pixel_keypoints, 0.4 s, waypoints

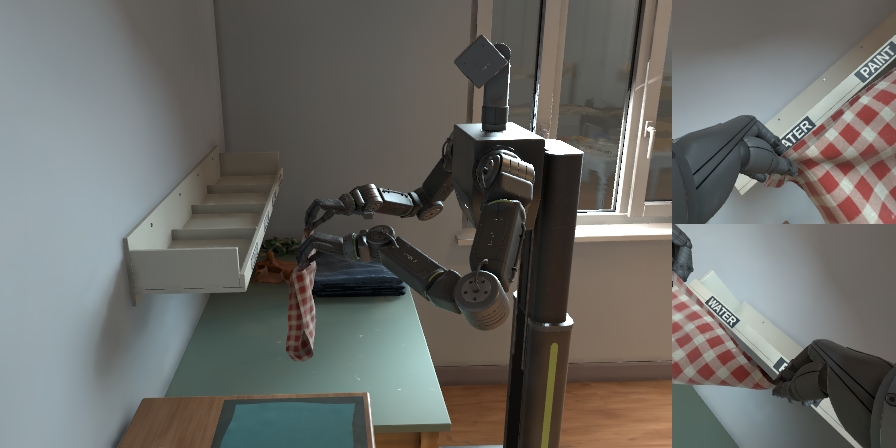R -75 7 1702, -64 77 -3, -67 -58 -47, 0, tips 12 36 105, 17 42 105, 4 38 105, -10 38 102, -23 40 92. L -79 89 1440, -68 65 34, 71 70 10, 0, tips 12 -31 106, 19 -43 106, 3 -43 107, -10 -38 102, -23 -40 92. Base. Camera 867, -2 -95 -31

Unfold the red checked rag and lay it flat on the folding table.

R500454500t502517494i500490496m500497498r500501500l500500500 L501508495t501487497i499508497m500505498r500499500l500499500 B500500500
